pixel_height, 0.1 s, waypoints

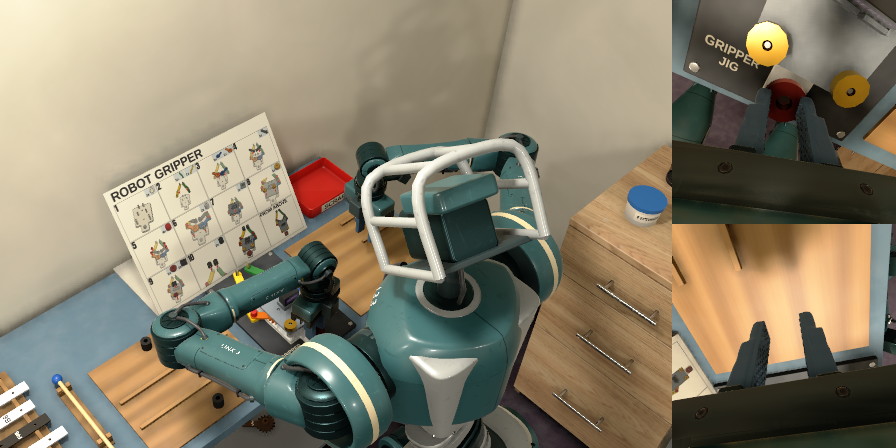R 112 1277 1249, 0 100 0, 67 0 -74, 28. L 3 1336 1021, 0 100 0, 53 0 85, 24. Base. Camera 1386, 2 71 70, 100 -3 0

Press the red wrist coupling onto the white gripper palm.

R365230109501500500500 L314326053500499500526 B500500500
